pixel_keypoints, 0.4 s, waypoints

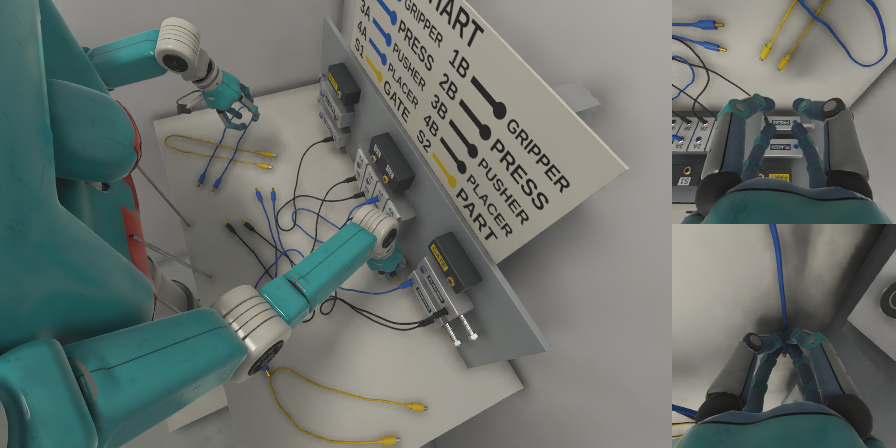R 121 101 806, 24 43 87, 96 3 -28, 6, tips 0 -6 123, 9 0 124, 0 14 125, -11 0 125. L -211 -253 798, 32 29 90, -89 -23 39, 31, tips 0 22 123, 22 0 123, 0 -22 123, -22 0 123. Base. Camera 764, 9 -47 -88

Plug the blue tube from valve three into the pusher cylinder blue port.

R542530480545558482553558484t500516490i475500482m500472482r528500481 L377287500400336502419340498t500501500i500500500m500500500r500500500 B500500500
